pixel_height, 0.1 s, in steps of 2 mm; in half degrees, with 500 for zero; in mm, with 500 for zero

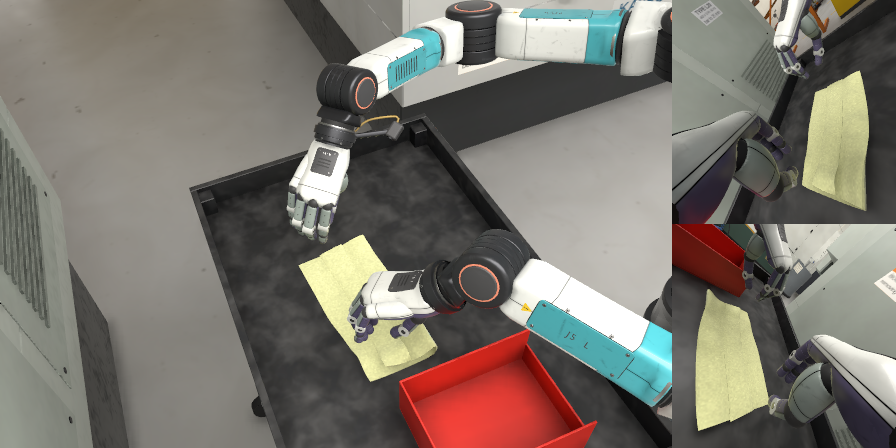R -79 765 682, -16 98 -7, -32 -12 -94, 28, tips 15 26 122, 21 69 123, 4 69 123, -13 70 119, -28 71 108. L 10 764 489, -17 98 -7, 91 12 -40, 20, tips 16 -32 120, 21 -67 123, 4 -67 123, -13 -70 119, -27 -71 108. Camera 1698, -6 74 67, 100 8 0

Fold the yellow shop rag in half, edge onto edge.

R329230462503477504501t500500500i500500500m500500499r500500500l500500500 L386324463496524500508t500506501i500499500m500498500r500500500l500500500
